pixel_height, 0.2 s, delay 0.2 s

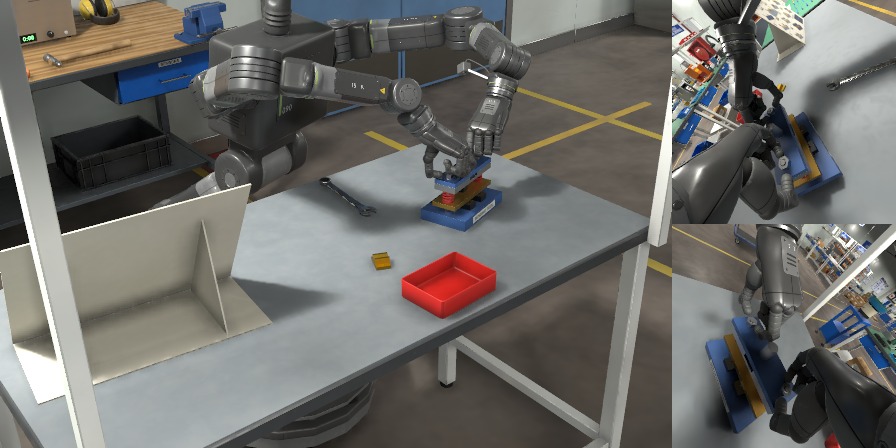R 208 809 1681, -1 100 0, 100 1 -5, 13, tips 17 27 106, 17 67 108, 6 44 74, -10 40 66, -21 39 60. L 289 807 1782, 0 100 1, 55 -1 84, 13, tips 17 -27 106, 18 -66 108, 7 -44 74, -10 -40 66, -21 -39 59. Base. Camera 909, -2 47 88, 100 4 0

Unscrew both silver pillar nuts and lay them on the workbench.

R447179099500584500501t500500500i500500499m500500500r500500499l500500500 L478158101500583500500t500500500m500500500r500500500l500500501 B500500500
